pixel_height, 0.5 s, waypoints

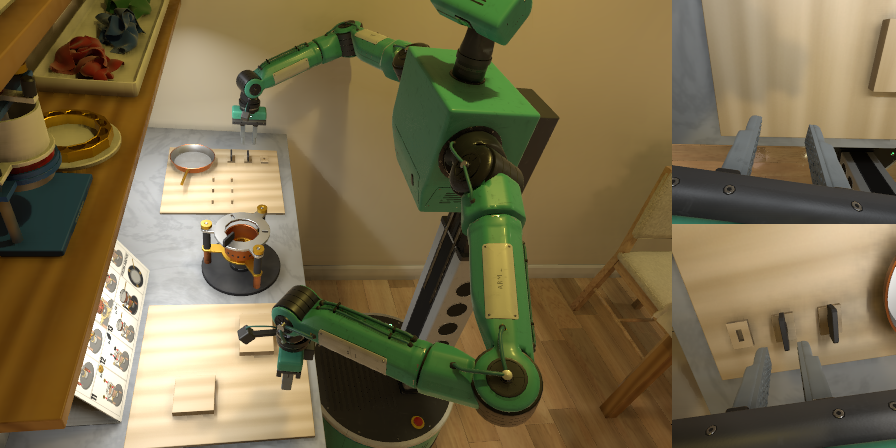R -172 922 1468, 1 100 0, -99 1 -17, 26. L 30 913 569, 0 100 -1, 2 1 100, 42. Base. Camera 1015, 9 65 76, 99 -14 0

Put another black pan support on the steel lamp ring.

R247154033500500501500 L287373101
